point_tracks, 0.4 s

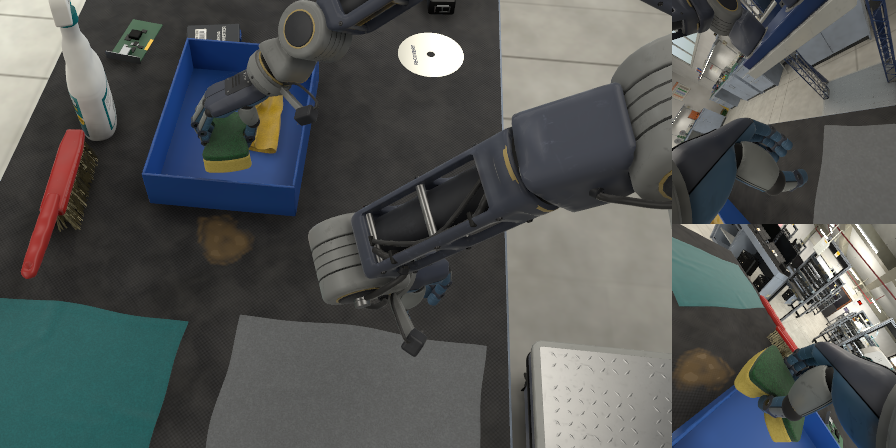R -155 -118 1101, -14 61 78, -98 0 -18, 36, tips 14 14 104, 17 63 105, 3 62 105, -11 61 102. L 98 97 926, -2 59 80, -75 53 -41, 30, tips 13 -18 104, 18 -60 105, 3 -61 105, -10 -61 102. Camera 953, 1 -59 -80
0: (228.6, 75.8, 1.008)
1: (245.3, 140.1, 1.106)
2: (205.7, 139.3, 1.096)
3: (0.014, 0.014, 0.104)
4: (0.017, 0.063, 0.105)
5: (0.003, 0.062, 0.105)
6: (-0.011, 0.061, 0.102)
10: (429.1, 247.0, 0.830)
11: (402.1, 316.4, 0.916)
12: (431.7, 292.5, 0.937)
13: (0.013, -0.018, 0.104)
14: (0.018, -0.060, 0.105)
15: (0.003, -0.061, 0.105)
16: (-0.010, -0.061, 0.102)

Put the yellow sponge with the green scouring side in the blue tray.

0: (196.9, 69.0, 1.065)
1: (211.3, 130.7, 1.163)
2: (181.1, 125.1, 1.160)
3: (0.013, 0.019, 0.104)
4: (0.017, 0.062, 0.105)
5: (0.003, 0.061, 0.105)
6: (-0.010, 0.058, 0.102)
10: (429.0, 246.8, 0.830)
11: (402.0, 316.3, 0.916)
12: (431.8, 292.3, 0.936)
13: (0.012, -0.017, 0.104)
15: (0.004, -0.061, 0.105)
16: (-0.011, -0.060, 0.102)
